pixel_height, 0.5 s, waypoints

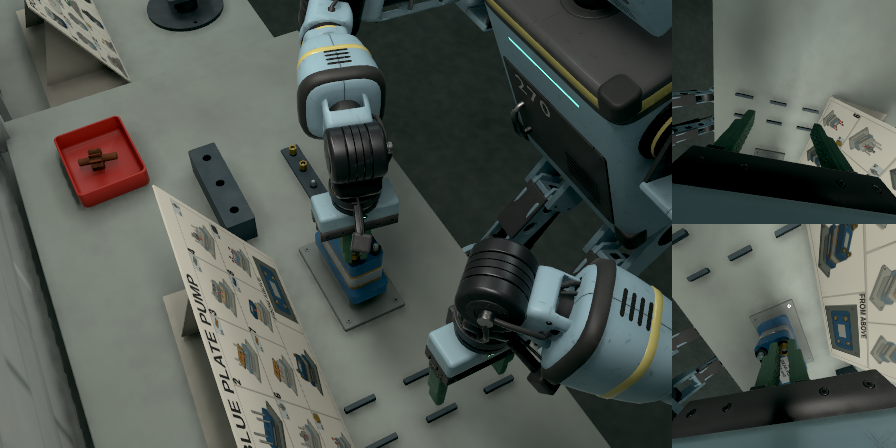R 17 843 602, 0 100 -1, -95 0 -30, 12. L 152 794 377, 0 100 0, -89 0 -45, 78. Base. Camera 992, -1 79 61, 100 1 0

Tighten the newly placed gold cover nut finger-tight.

R353248148501636500488 L467376198
